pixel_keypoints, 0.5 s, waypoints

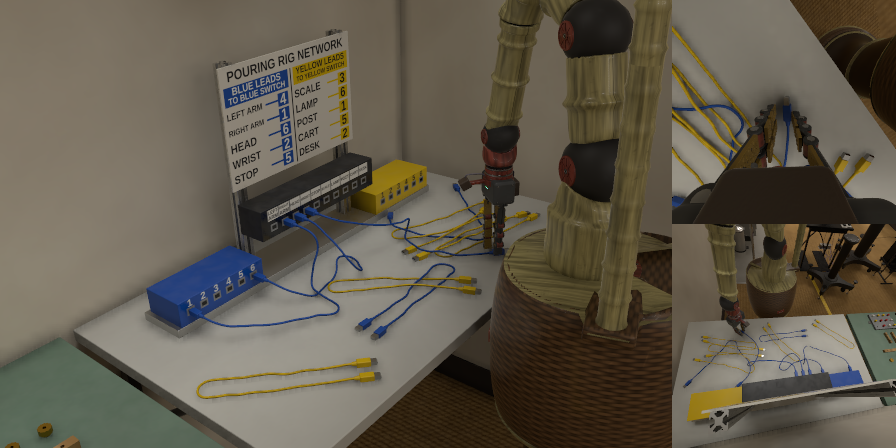R 386 47 1737, 6 90 44, 15 43 -89, 24. Base. Camera 864, -6 -89 -44

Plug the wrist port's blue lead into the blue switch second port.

R659456501 B500500500
